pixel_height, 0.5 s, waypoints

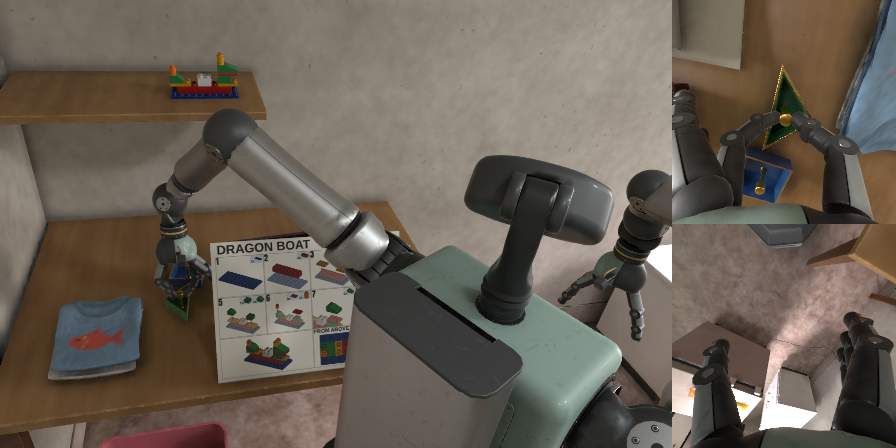R 614 713 814, 0 100 0, -66 0 75, 126, tips 0 -75 145, 23 74 147, 0 74 147, -23 74 147. L -302 866 969, 8 97 -23, -94 0 -33, 11, tips 0 17 144, 23 -96 134, 0 -11 146, -23 -96 135. Base. Camera 929, 5 55 83, 100 -8 0

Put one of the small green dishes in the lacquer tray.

R601312217i500500500m500500500r500500500 L179282091500500500489t500490496i500513509m500515494r500513508 B500500500
